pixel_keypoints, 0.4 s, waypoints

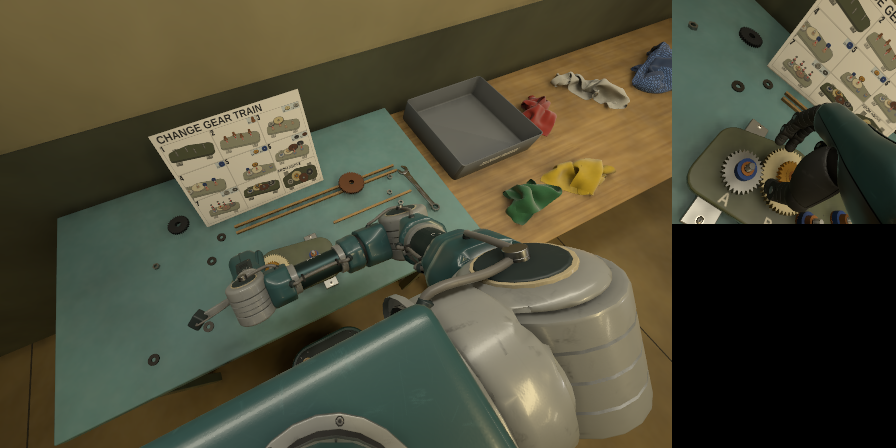R -219 140 663, -3 43 90, -50 -79 36, 40, tips 15 19 124, 24 74 125, 7 75 126, -10 41 66, -22 39 60. Base. Camera 1615, 0 -45 -90

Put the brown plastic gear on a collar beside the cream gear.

R433508568449563542436510571t500472500i500528500m500527500r500500500l500500500 B500500500
